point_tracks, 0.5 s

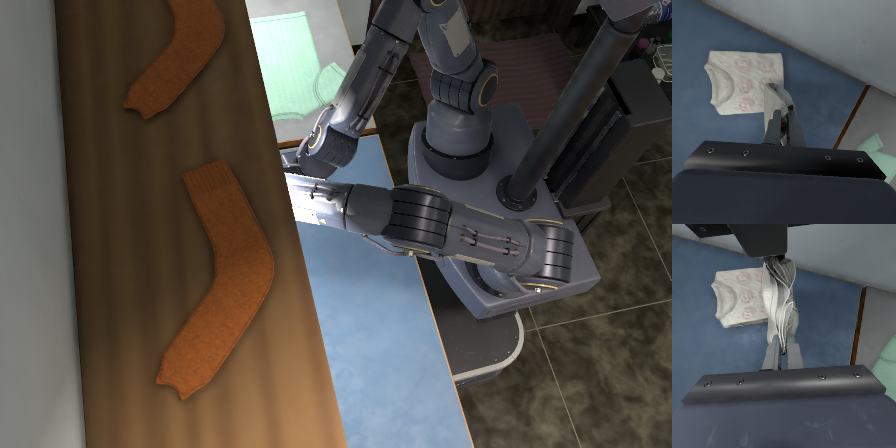R -124 -33 1344, -53 48 70, -47 -85 23, 8. L -236 25 1309, -30 39 87, -47 -85 22, 8. Base. Camera 1450, 7 -44 -90
0: (302.8, 174.6, 1.261)
1: (275.8, 212.4, 1.341)
2: (269.6, 200.6, 1.347)
10: (222.6, 210.5, 1.205)
11: (210.2, 229.7, 1.313)
12: (216.4, 242.0, 1.306)
base: (0.000, 0.000, 0.000)

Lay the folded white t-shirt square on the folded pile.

0: (276.4, 181.9, 1.260)
1: (248.0, 217.9, 1.339)
2: (241.2, 206.3, 1.342)
10: (197.6, 222.3, 1.204)
11: (182.7, 238.8, 1.308)
12: (188.6, 249.5, 1.305)
